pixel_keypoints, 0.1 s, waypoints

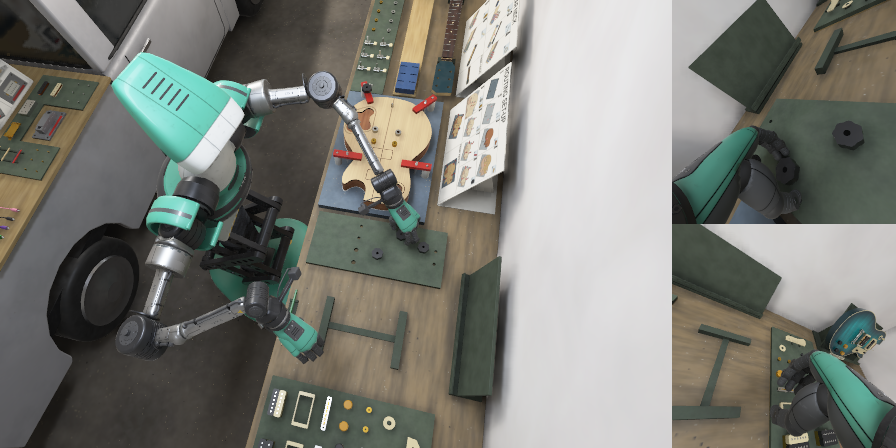R -68 294 1084, 8 42 90, 78 53 -32, 28, tips 15 25 124, 21 68 125, 4 69 125, -12 69 122, -27 71 109. L 215 33 1391, 8 42 90, -66 -66 36, 51, tips 15 -14 124, 23 -79 126, 7 -80 125, -10 -40 66, -21 -39 59. Base. Camera 1303, -8 -43 -90

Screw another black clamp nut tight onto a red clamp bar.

R466656500464659501481679499t500500501i499500500m500500500r500501500l500501500 L566490499557504498571522501t500495500i500505500m500505500r500499499l500500500 B500500500
